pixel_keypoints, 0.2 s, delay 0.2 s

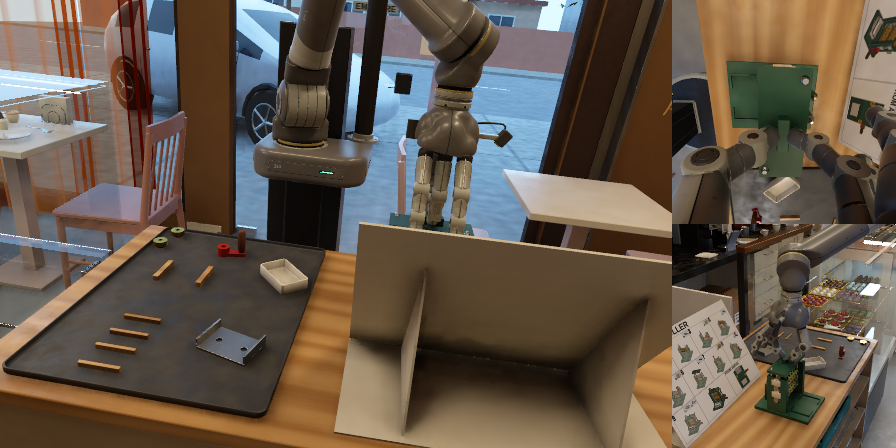R 167 -21 819, -10 93 34, -14 33 -93, 7, tips 0 -17 175, 30 95 176, 0 13 178, -30 95 177. Base. Camera 464, 9 -92 -39

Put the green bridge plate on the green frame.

R606384505594484501595490509t500527486i500500500m500458474r500500500 B500500500
